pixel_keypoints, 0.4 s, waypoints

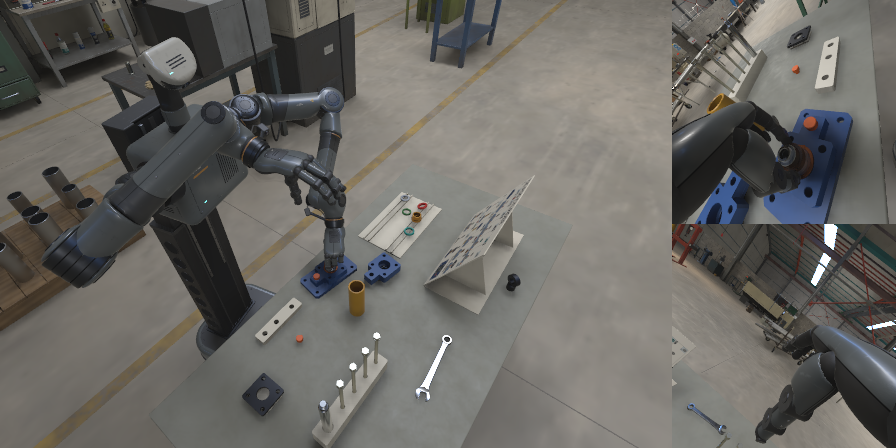R -40 -61 786, 50 75 44, 75 -12 -65, 96, tips 17 -13 122, 29 106 123, 6 107 125, -18 107 121. L -15 133 1279, 4 69 72, -3 -72 69, 22, tips 16 -18 123, 25 -68 125, 6 -45 63, -14 -43 56. Base. Camera 1839, -6 -71 -70

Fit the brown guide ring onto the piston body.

R448384500461462500501448501 L493521500495547502495565497t500502500i500498500m500501501r500501501
